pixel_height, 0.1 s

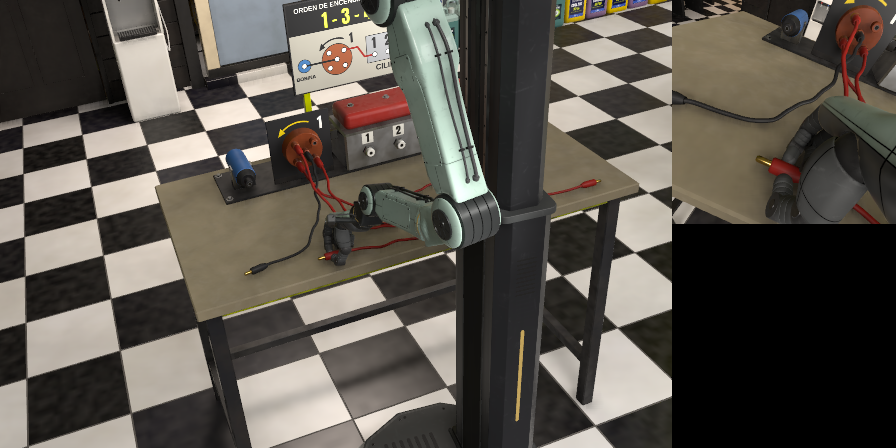R -106 1077 1479, -27 96 -10, -32 0 95, 4, tips 23 39 127, 24 72 129, 8 52 85, -13 49 76. Base. Camera 1074, -5 55 83, 100 9 0

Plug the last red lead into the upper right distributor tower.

R331258000500500500496t501504499i500497499m500500496r500500497 B500500500
